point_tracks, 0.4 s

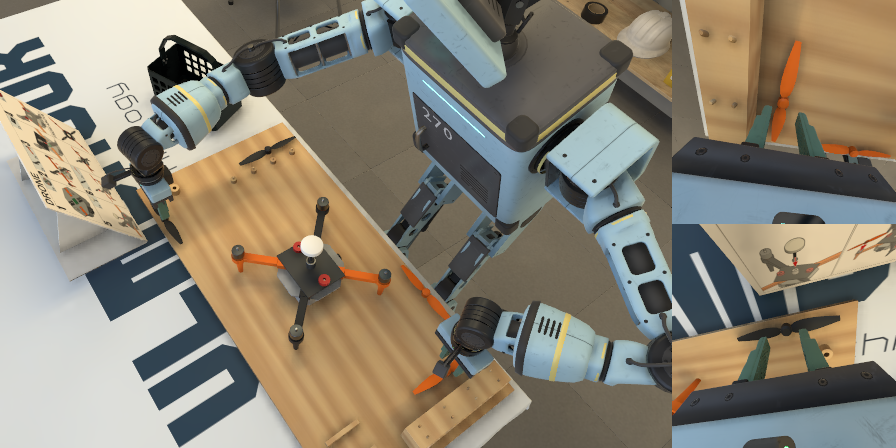R -418 -40 1338, -7 56 83, -58 -70 42, 42. L 242 288 1178, -6 54 84, -54 -72 43, 34. Base. Camera 1946, 7 -55 -83
0: (148.2, 174.1, 1.238)
1: (164.4, 215.0, 1.325)
2: (152.5, 197.0, 1.351)
10: (465.8, 340.1, 1.077)
11: (443.0, 350.5, 1.190)
12: (459.4, 372.1, 1.167)
base: (0.000, 0.000, 0.000)

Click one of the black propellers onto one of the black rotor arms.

0: (151.9, 182.9, 1.271)
1: (167.9, 221.9, 1.358)
2: (156.2, 204.2, 1.384)
10: (465.7, 340.1, 1.078)
11: (442.9, 350.5, 1.190)
12: (459.3, 372.0, 1.167)
